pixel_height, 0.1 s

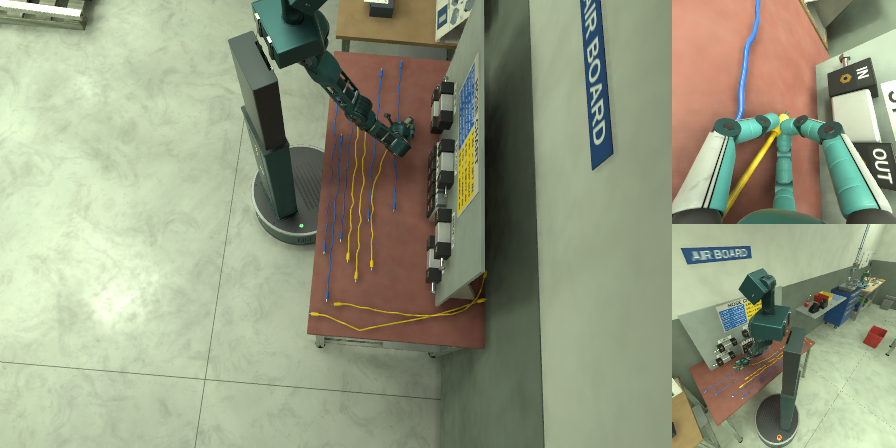R 384 2103 1137, 54 47 69, 83 -44 -35, 5, tips 0 -15 151, 3 2 146, -11 7 150. Base. Camera 2122, 3 95 30, 100 -3 0

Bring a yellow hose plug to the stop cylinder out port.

R409122018500500500495t500514494i494496496m515491491 B500500500
